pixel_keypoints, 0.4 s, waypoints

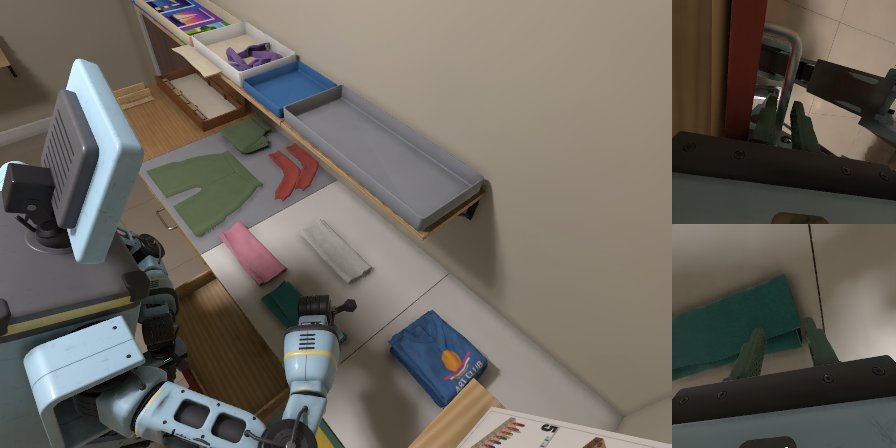R -21 311 1053, 12 55 83, 64 60 -49, 46. L -484 442 1107, -13 82 56, -74 30 -61, 18. Base. Camera 1831, 3 -66 -75

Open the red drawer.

R485646499484654500499681499 L322691494323735496333726492 B500500500
